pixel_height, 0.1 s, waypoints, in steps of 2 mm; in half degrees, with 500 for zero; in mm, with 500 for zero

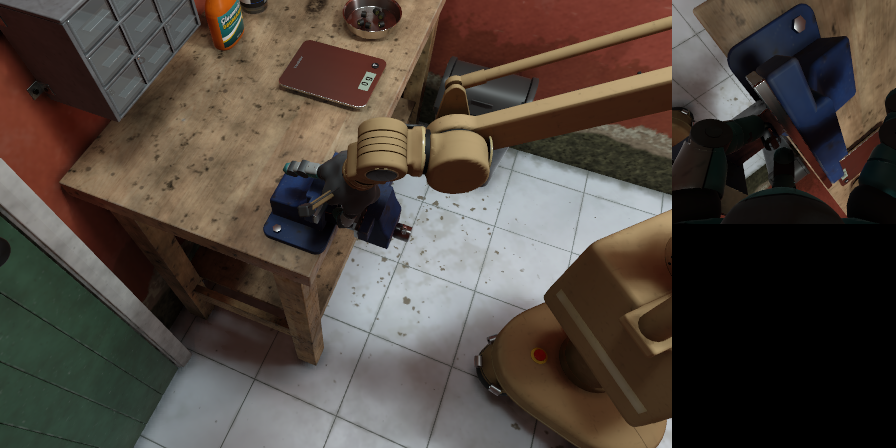R -6 728 488, -29 91 28, -11 -32 94, 82, tips 0 -32 119, 83 48 108, -23 13 122. Camera 1680, -1 86 51, 100 1 0

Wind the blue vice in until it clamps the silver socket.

R346175496500500500501t500500500i500501499m500500500
